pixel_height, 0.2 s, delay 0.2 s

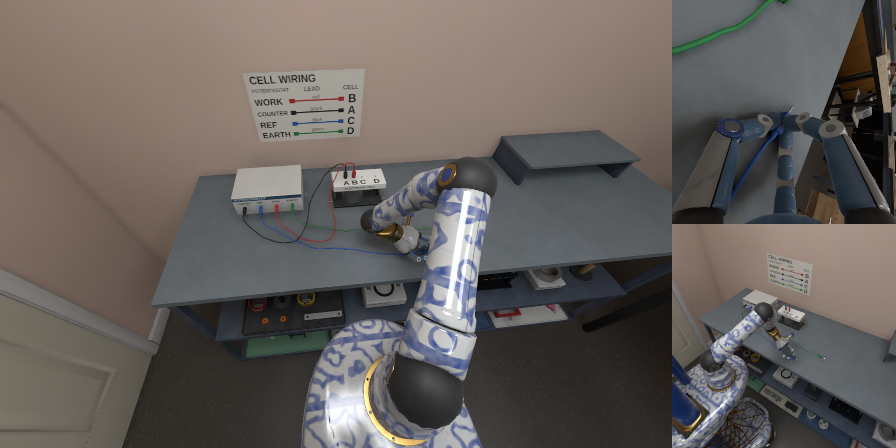R 311 710 475, 81 59 -1, 29 -42 -86, 6, tips 0 -13 146, 6 4 143, -10 9 146. Base. Camera 728, 0 77 64, 100 0 0

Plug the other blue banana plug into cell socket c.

R426248022500500500494t500511494i493496496m513487491 B500500500
